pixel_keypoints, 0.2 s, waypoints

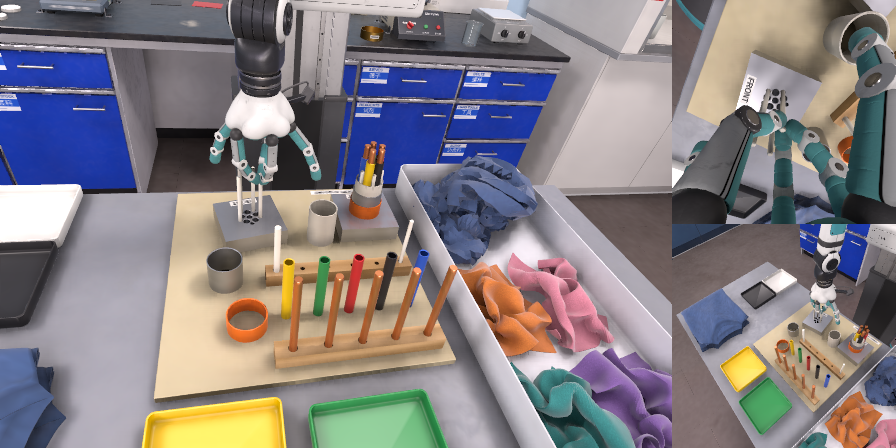R -127 -84 727, -11 77 63, -14 62 -77, 1, tips 0 -9 146, 89 -29 145, 5 6 146, -6 7 146, -89 -29 145. Camera 548, 11 -77 -63

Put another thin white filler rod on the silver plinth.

R423326499425421497423429502t500504498i500500500m498497498r502497498l500500500
